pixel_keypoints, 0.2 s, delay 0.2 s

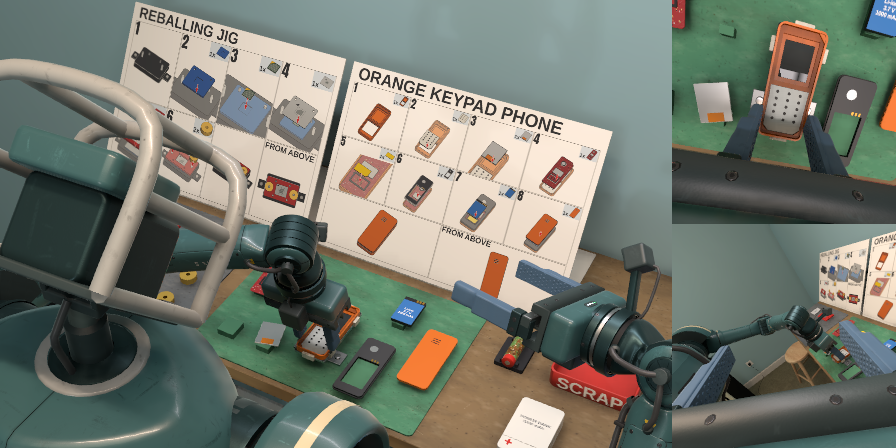R 170 62 1107, -72 -37 59, 67 -15 73, 110. L -28 157 1494, 13 63 76, 87 29 -39, 44. Camera 1105, -1 -78 -63

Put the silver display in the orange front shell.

L452578493487655498447637495
